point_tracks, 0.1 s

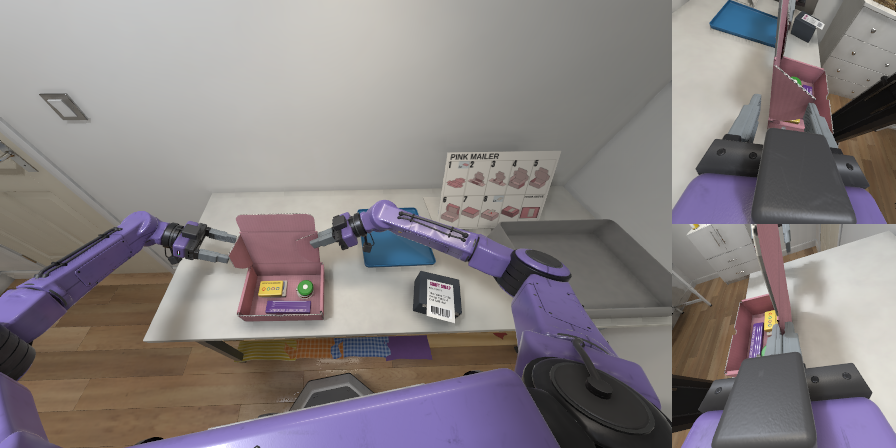R -61 53 666, -90 35 25, -7 -70 71, 5. L -312 71 649, 91 28 31, 3 70 -71, 63. Base. Head -9 50. Camera 727, 0 -64 -77
0: (351.5, 226.7, 0.636)
1: (314.4, 243.9, 0.657)
2: (314.4, 237.6, 0.675)
10: (180.7, 236.7, 0.611)
11: (222.6, 259.1, 0.620)
12: (231.5, 236.8, 0.678)
base: (0.000, 0.000, 0.000)
head: (-0.163, 0.881)

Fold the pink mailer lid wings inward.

0: (350.8, 226.8, 0.636)
1: (313.8, 243.5, 0.659)
2: (313.8, 238.4, 0.673)
10: (192.8, 236.7, 0.613)
11: (234.1, 260.0, 0.619)
12: (242.6, 235.9, 0.683)
